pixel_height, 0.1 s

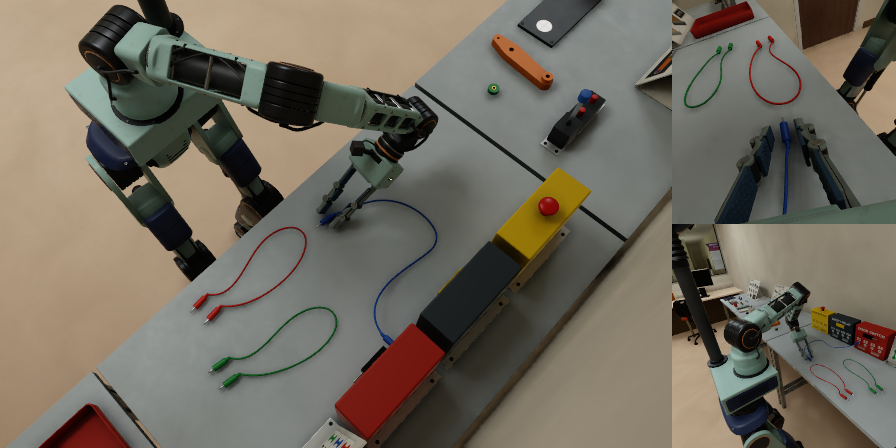R -43 1150 540, -64 60 -48, -60 -1 80, 34. Base. Camera 1174, -3 91 41, 100 3 0

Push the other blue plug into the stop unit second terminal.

R330212023500500500500 B500500500
